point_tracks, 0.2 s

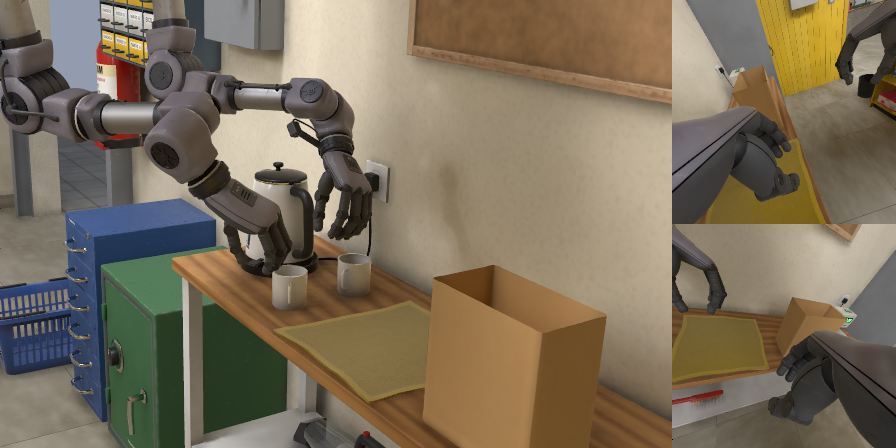R -121 50 1343, -1 85 52, 99 7 -10, 31, tips 15 24 124, 23 70 125, 5 70 125, -13 70 122, -33 71 109. L -15 7 1548, -31 95 7, -62 -26 74, 31, tips 15 -24 124, 23 -70 125, 5 -70 125, -13 -70 122, -33 -71 109. Base. Camera 1453, 4 -95 -30
0: (252.7, 187.2, 1.280)
1: (239.4, 254.7, 1.345)
2: (272.4, 257.1, 1.340)
3: (0.015, 0.024, 0.124)
4: (0.023, 0.070, 0.125)
5: (0.005, 0.070, 0.125)
6: (-0.013, 0.070, 0.122)
7: (-0.033, 0.071, 0.109)
10: (347.6, 162.0, 1.539)
11: (317.9, 223.2, 1.567)
12: (335.6, 230.7, 1.529)
13: (0.015, -0.024, 0.124)
14: (0.023, -0.070, 0.125)
15: (0.005, -0.070, 0.125)
16: (-0.013, -0.070, 0.122)
17: (-0.033, -0.071, 0.109)
base: (0.000, 0.000, 0.000)

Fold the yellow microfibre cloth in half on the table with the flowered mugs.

0: (253.1, 186.9, 1.279)
1: (240.0, 254.5, 1.344)
2: (273.0, 256.9, 1.339)
4: (0.023, 0.070, 0.126)
10: (348.1, 161.9, 1.538)
11: (318.4, 223.1, 1.566)
12: (336.1, 230.7, 1.528)
14: (0.023, -0.070, 0.126)
base: (0.028, -0.036, 0.127)
